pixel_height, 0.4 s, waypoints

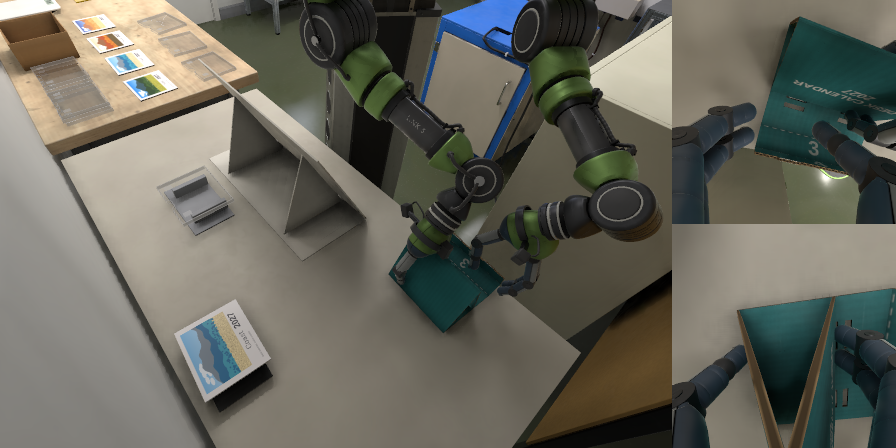R 195 623 384, -1 100 0, 83 1 55, 71, tips 0 -38 146, 12 49 147, -12 50 147. L 318 565 342, -22 97 -12, -74 -9 67, 48, tips 0 33 146, 12 -32 147, -12 -33 147. Base. Camera 654, 4 78 63, 100 -5 0

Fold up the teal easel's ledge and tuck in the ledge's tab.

R414270022499500501485t500508499i500496500m500496500 L499260106519467501480t500487499i500510499m500511499
